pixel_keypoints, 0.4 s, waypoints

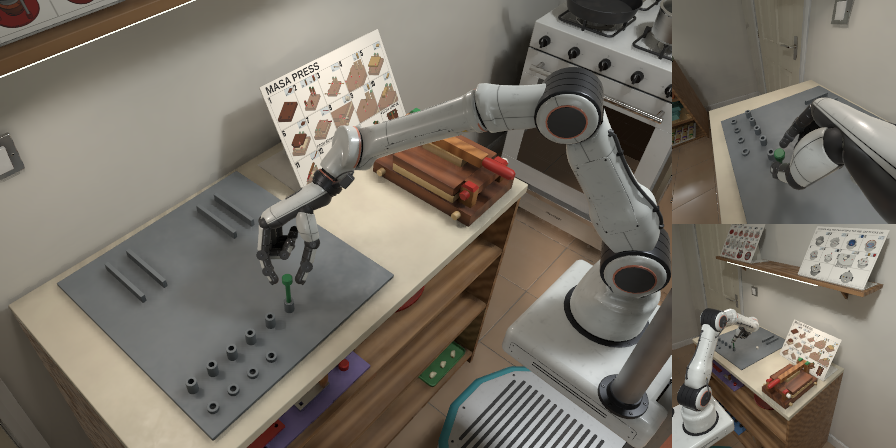R -100 104 1246, -1 99 17, -100 -1 0, 16, tips 21 40 177, 22 93 178, 9 62 105, -14 57 94, -31 56 85. Base. Camera 1070, 1 -71 -71

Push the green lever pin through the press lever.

R450488500457574500443574500t500507500i500492500m500500500r500500500l500500500 B500500500
